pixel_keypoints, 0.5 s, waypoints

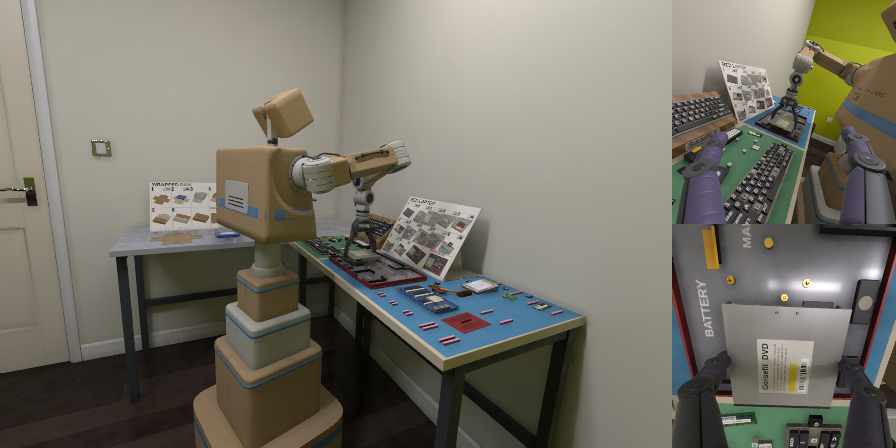R 102 123 1290, -4 98 19, -91 4 -42, 119, tips 0 -68 147, 0 68 147. L -167 -144 1598, 68 23 -70, -67 -19 -72, 126, tips 0 75 146, 0 -74 147. Base. Camera 400, 4 -98 -19

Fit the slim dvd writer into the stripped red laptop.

R525500501536540499511544504t500538502i500443499 L454452500456452500477463500 B500500500
